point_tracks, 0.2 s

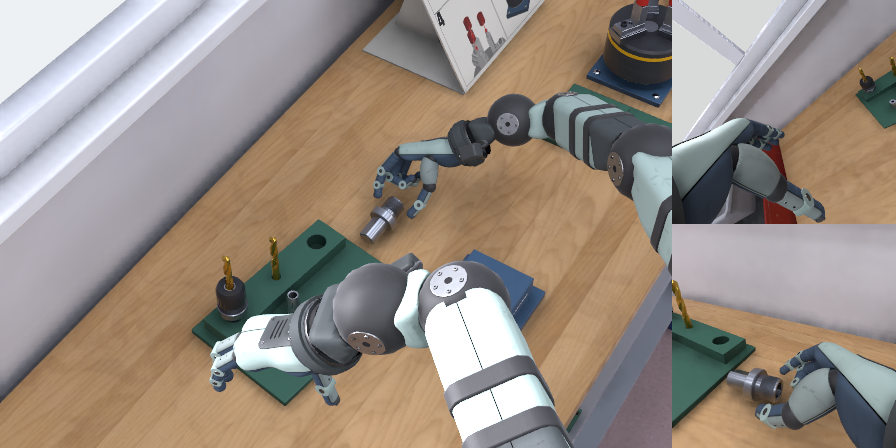R 85 -33 1578, -42 87 25, -77 -49 41, 30, tips 13 10 104, 13 68 105, 5 36 63, -8 34 56. L -51 143 1028, 2 64 77, 94 26 -24, 81, tips 13 10 103, 18 -89 104, 3 -89 105, -11 -90 102. Base. Camera 1229, -1 -64 -77
0: (432.4, 123.4, 1.548)
1: (409.1, 208.2, 1.568)
2: (381.1, 191.4, 1.589)
3: (0.013, 0.010, 0.104)
4: (0.013, 0.068, 0.105)
5: (0.005, 0.036, 0.063)
6: (-0.008, 0.034, 0.056)
10: (271.7, 302.7, 0.935)
11: (330.7, 395.4, 1.016)
12: (229.3, 363.3, 1.039)
13: (0.013, 0.010, 0.103)
14: (0.018, -0.089, 0.104)
15: (0.003, -0.089, 0.105)
16: (-0.011, -0.090, 0.102)
base: (0.000, 0.000, 0.000)

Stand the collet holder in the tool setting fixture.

0: (431.1, 128.0, 1.551)
1: (408.0, 212.7, 1.570)
2: (379.9, 195.7, 1.591)
4: (0.013, 0.069, 0.105)
6: (-0.009, 0.034, 0.056)
10: (272.0, 302.7, 0.935)
11: (330.9, 395.4, 1.016)
12: (229.4, 363.2, 1.039)
